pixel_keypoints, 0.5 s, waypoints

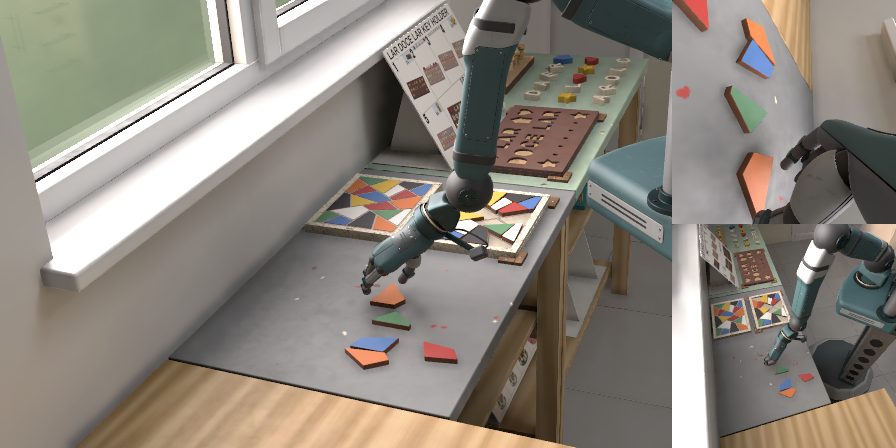R 85 102 1678, -15 57 81, -90 25 -35, 35, tips 15 13 124, 15 81 125, 6 44 75. Base. Camera 866, -8 -89 -44

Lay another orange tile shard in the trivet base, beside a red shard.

R546502515567584492532588504t500501500i500499500m500500500 B500500500
